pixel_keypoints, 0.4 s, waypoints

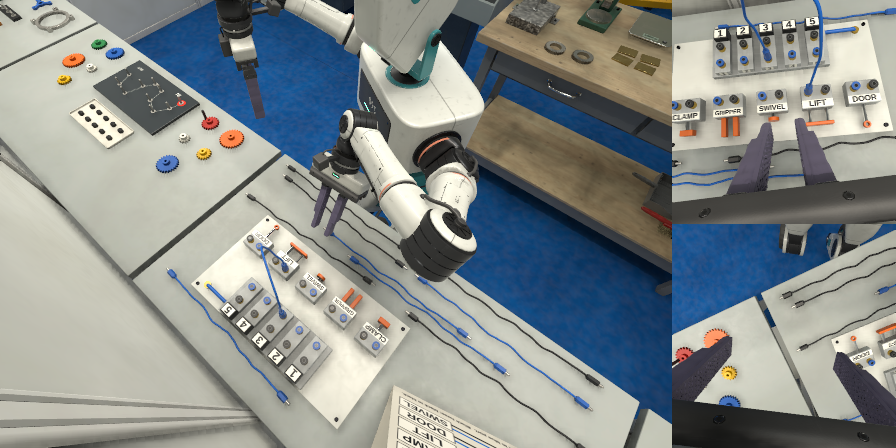R -209 -331 865, 0 49 87, 29 83 -47, 128. L -32 5 813, -29 76 58, -79 -54 30, 28. Base. Camera 1767, 0 -49 -87

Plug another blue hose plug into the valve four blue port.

R407241500 L501439501478494500494510500 B500500515
